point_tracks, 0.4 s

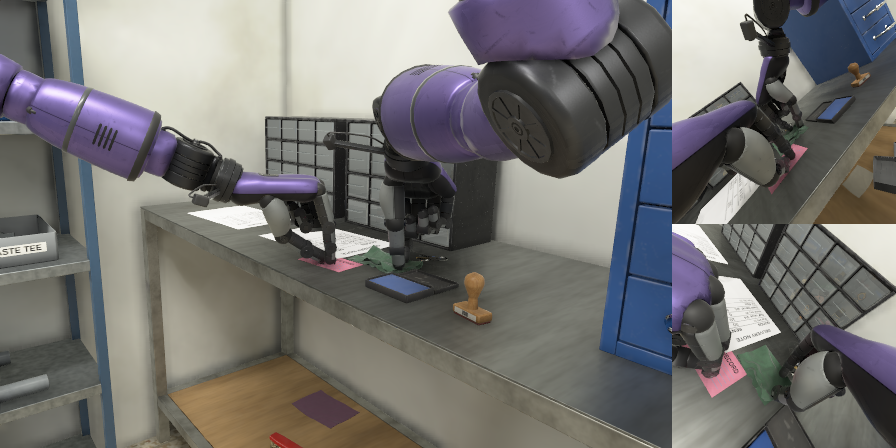R 140 66 1089, -2 97 23, 36 -21 91, 8, tips 27 60 217, 27 111 219, 11 76 128, -17 71 114, -37 68 103. L -24 65 1092, 44 84 30, -86 49 -10, 0, tips 19 -75 211, 37 -87 219, 5 -79 108, -17 -75 96, -40 -74 87. Camera 1207, 1 -98 -22
0: (403.6, 198.6, 1.062)
1: (399.3, 256.1, 1.076)
2: (402.5, 252.6, 1.102)
3: (0.027, 0.060, 0.217)
4: (0.027, 0.111, 0.219)
5: (0.011, 0.076, 0.128)
6: (-0.017, 0.071, 0.114)
7: (-0.037, 0.068, 0.103)
10: (297.5, 205.4, 1.055)
11: (319.8, 255.9, 1.091)
12: (328.0, 251.2, 1.093)
13: (0.019, -0.075, 0.211)
14: (0.037, -0.087, 0.219)
15: (0.005, -0.079, 0.108)
16: (-0.017, -0.075, 0.096)
17: (-0.040, -0.074, 0.087)

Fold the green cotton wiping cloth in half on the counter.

0: (403.8, 200.1, 1.062)
1: (399.5, 257.6, 1.076)
2: (402.8, 254.0, 1.102)
3: (0.026, 0.059, 0.218)
6: (-0.017, 0.071, 0.113)
7: (-0.037, 0.069, 0.102)
10: (297.4, 206.3, 1.057)
11: (319.5, 256.7, 1.092)
12: (327.7, 252.1, 1.094)
13: (0.023, -0.067, 0.215)
14: (0.035, -0.088, 0.219)
15: (0.004, -0.077, 0.117)
16: (-0.017, -0.073, 0.104)
17: (-0.038, -0.071, 0.095)
